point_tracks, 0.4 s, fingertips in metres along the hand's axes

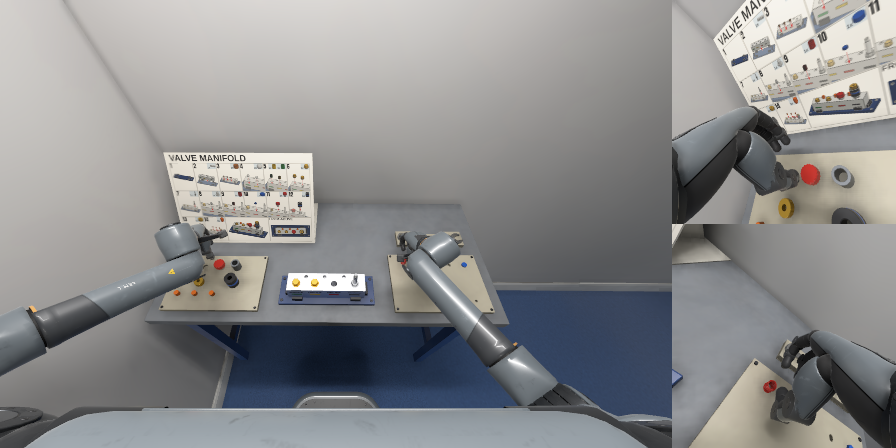R 233 104 816, 0 63 78, -2 -78 63, 16, tips 17 24 108, 26 69 109, 6 43 75, -13 40 66. L -394 78 769, 0 62 79, 50 68 -53, 38, tips 16 -19 123, 26 -74 125, 6 -74 125, -13 -41 66. Base. Head 0 52. Camera 752, 0 -62 -78
0: (415.0, 232.7, 0.723)
1: (406.9, 259.3, 0.805)
2: (404.8, 250.1, 0.828)
3 thumb: (0.017, 0.024, 0.108)
4 index: (0.026, 0.069, 0.109)
5 middle: (0.006, 0.043, 0.075)
6 ring: (-0.013, 0.040, 0.066)
10: (190.2, 224.6, 0.674)
11: (210.2, 255.3, 0.753)
12: (205.8, 241.4, 0.784)
13 thumb: (0.016, -0.019, 0.123)
14 index: (0.026, -0.074, 0.125)
15 middle: (0.006, -0.074, 0.125)
16 ring: (-0.013, -0.041, 0.066)
base: (0.000, 0.000, 0.000)
head: (0.000, 0.900)

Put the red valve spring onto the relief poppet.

0: (414.6, 234.9, 0.734)
1: (406.7, 260.8, 0.817)
2: (404.7, 251.6, 0.839)
4 index: (0.026, 0.068, 0.109)
10: (190.1, 224.7, 0.674)
11: (210.1, 255.4, 0.753)
12: (205.7, 241.4, 0.784)
14 index: (0.027, -0.075, 0.125)
15 middle: (0.006, -0.074, 0.124)
16 ring: (-0.013, -0.041, 0.067)
head: (0.002, 0.900)
